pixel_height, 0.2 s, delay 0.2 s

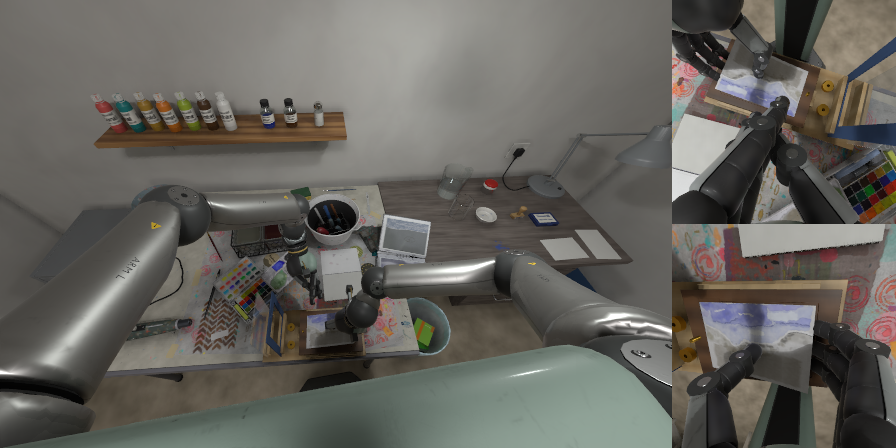R 25 795 211, -16 98 12, 98 15 14, 49, tips 0 -34 145, 23 37 147, 0 33 147, -23 33 147. L -85 721 285, 18 81 -56, -95 0 -31, 0, tips 0 -22 143, 23 -3 154, 0 -32 158, -23 -9 155. Base. Head -9 52. Camera 853, 0 78 62, 100 0 0

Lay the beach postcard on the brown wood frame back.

R341325056501500491510t500494500i500504500m500506500r500506500 L308294131t500485489i500494501m500518499r500500500 B500500500 E499500
